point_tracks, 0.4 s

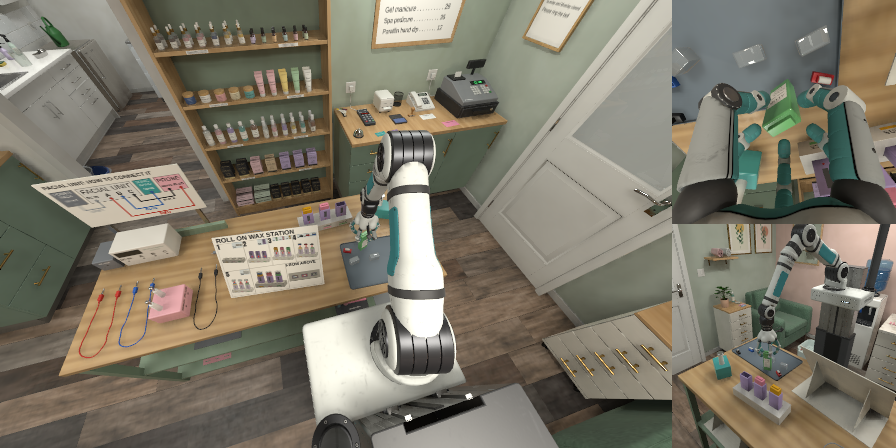R 133 46 1065, -1 61 80, -60 -64 48, 62, tips 0 -39 146, 37 -12 146, 23 31 147, -22 31 146, -37 -12 147. Base. Head -14 53. Camera 1003, 0 -60 -80
0: (365.9, 216.7, 0.970)
1: (368.8, 238.4, 1.045)
2: (357.4, 227.0, 1.085)
3: (0.000, -0.039, 0.146)
4: (0.037, -0.012, 0.146)
5: (0.023, 0.031, 0.147)
6: (-0.022, 0.031, 0.146)
7: (-0.037, -0.012, 0.147)
base: (0.000, 0.000, 0.000)
head: (-0.249, 0.920)

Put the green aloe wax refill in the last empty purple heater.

0: (365.6, 218.1, 0.977)
1: (368.6, 239.5, 1.052)
2: (357.3, 228.3, 1.092)
5: (0.022, 0.031, 0.147)
6: (-0.023, 0.031, 0.146)
7: (-0.037, -0.012, 0.146)
